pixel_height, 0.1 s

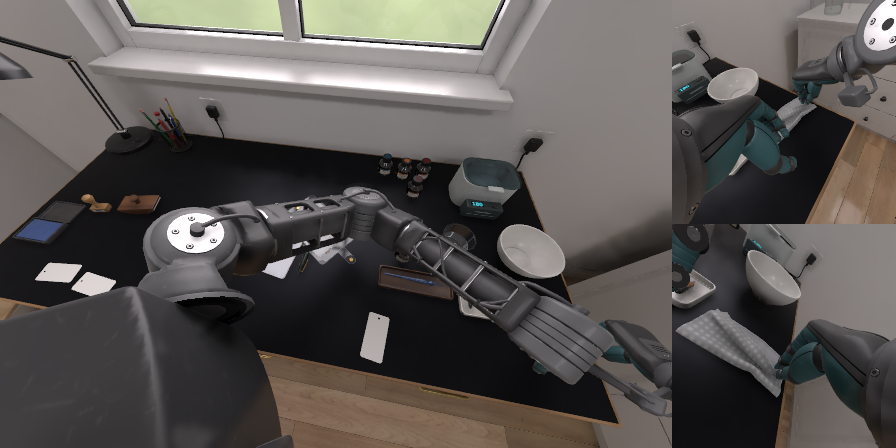R 555 557 48, 10 99 5, 26 -7 96, 0, tips 15 42 125, 22 50 126, 4 46 124, -12 47 121. L 390 490 21, 20 90 -39, -69 -16 -70, 34, tips 15 -22 124, 21 -72 125, 4 -72 125, -13 -72 121. Base. Camera 583, 0 84 54, 100 0 0

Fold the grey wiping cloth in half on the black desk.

R588342029t505538479i497477487m501491495r500500500 L541355093500500500499t500501500i500500500r500500500 B500500500
